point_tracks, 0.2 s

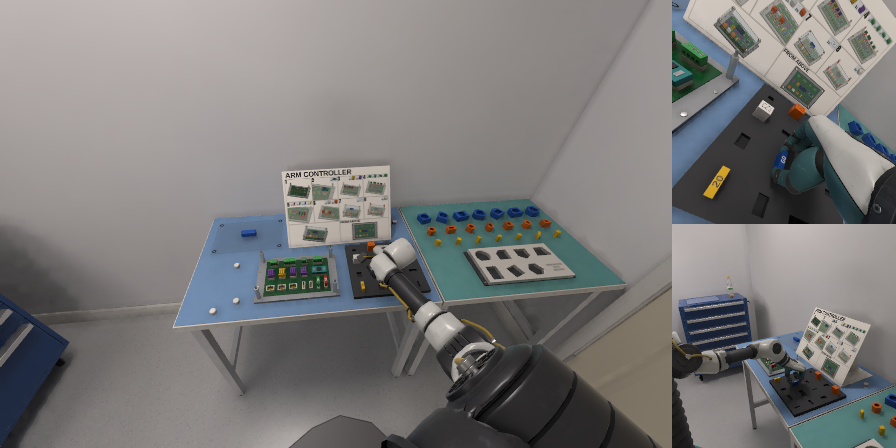R 149 162 929, -2 76 65, -10 -65 75, 12, tips 15 27 124, 15 64 125, 7 44 68, -10 40 60, -21 40 54. Base. Head -36 40. Camera 761, 1 -76 -65
0: (381.4, 245.0, 0.851)
1: (378.0, 272.3, 0.917)
2: (376.0, 265.3, 0.941)
3: (0.015, 0.027, 0.124)
4: (0.015, 0.064, 0.125)
5: (0.007, 0.044, 0.068)
6: (-0.010, 0.040, 0.060)
7: (-0.021, 0.040, 0.054)
base: (0.000, 0.000, 0.000)
head: (-0.627, 0.697)

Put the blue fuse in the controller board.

0: (381.7, 244.6, 0.849)
1: (377.8, 270.6, 0.920)
2: (376.6, 266.2, 0.935)
3: (0.017, 0.048, 0.117)
4: (0.018, 0.045, 0.119)
5: (0.007, 0.044, 0.065)
6: (-0.010, 0.041, 0.058)
7: (-0.021, 0.040, 0.053)
